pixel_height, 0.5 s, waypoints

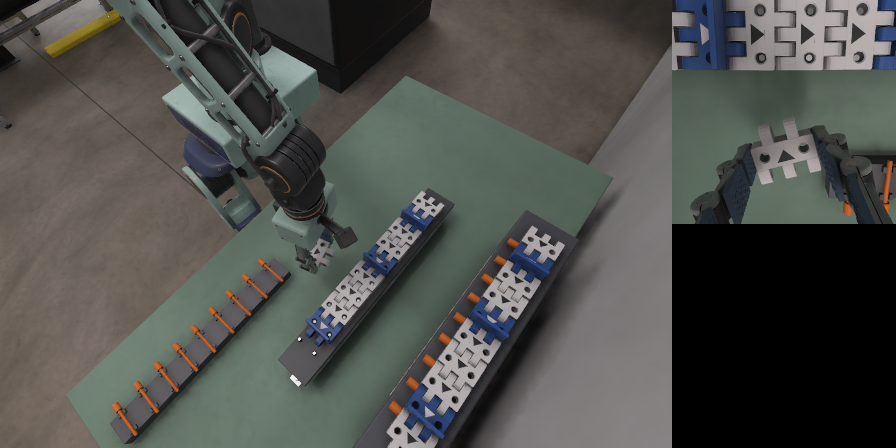R -82 617 269, 0 100 0, -44 0 -90, 55. Base. Camera 708, -7 88 47, 100 8 0

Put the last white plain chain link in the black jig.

R312271117499585500489 B500500500
